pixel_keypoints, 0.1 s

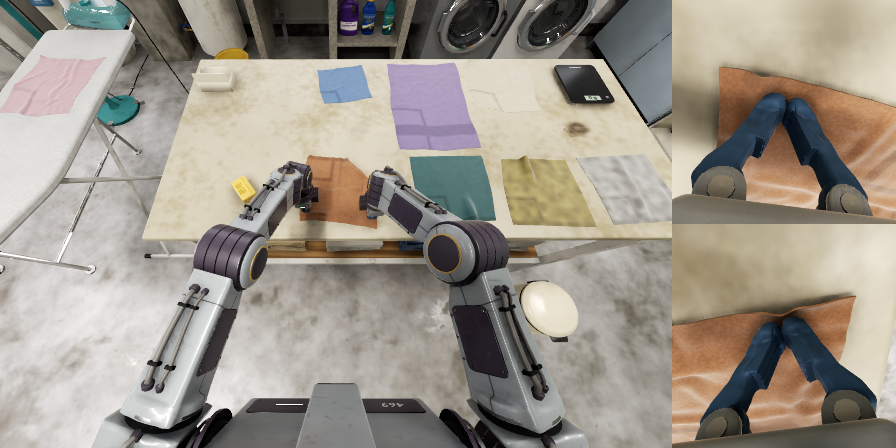R 111 -33 708, -1 35 94, 4 93 -35, 0. L -95 -55 717, 0 36 93, -1 -93 36, 0. Base. Head 0 69. Camera 1481, 0 -36 -93

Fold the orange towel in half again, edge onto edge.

R541463495533484497534497492 L462456490468477494467489489
